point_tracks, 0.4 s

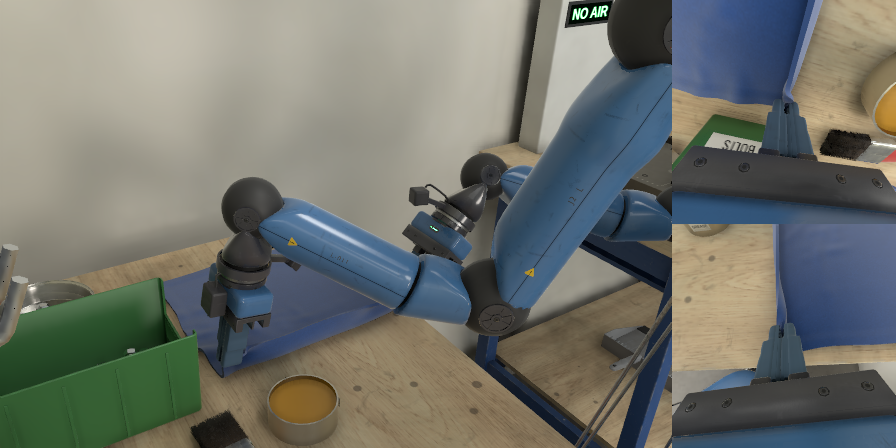R 103 104 1005, -60 80 0, -59 -44 68, 3. L -146 178 868, -20 89 42, 54 45 -71, 3. Camera 1502, 1 -88 -47
0: (444.9, 227.9, 1.005)
1: (404.7, 292.5, 0.997)
2: (395.0, 285.0, 1.013)
10: (240.4, 278.4, 0.817)
11: (232.3, 358.1, 0.859)
12: (225.1, 347.8, 0.876)

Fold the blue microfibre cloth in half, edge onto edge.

0: (431.0, 176.3, 1.007)
1: (387.5, 238.3, 1.005)
2: (379.5, 231.7, 1.020)
10: (230.5, 214.8, 0.827)
11: (213.7, 295.1, 0.867)
12: (208.0, 286.9, 0.881)
